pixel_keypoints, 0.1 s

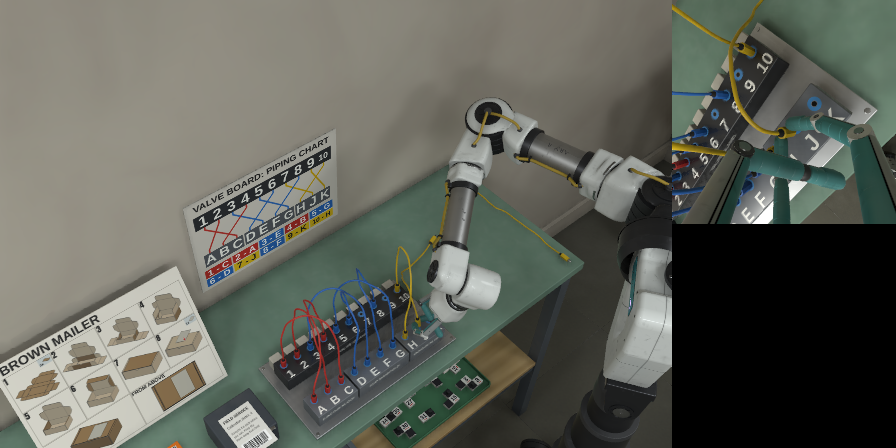R 191 224 1788, -31 34 89, 62 78 -8, 38, tips 0 54 154, 10 3 200, -11 3 200. Base. Camera 1565, -2 -67 -74

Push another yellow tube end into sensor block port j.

R605626501576631500586653502t500500500i493499497m508499498 B500500500
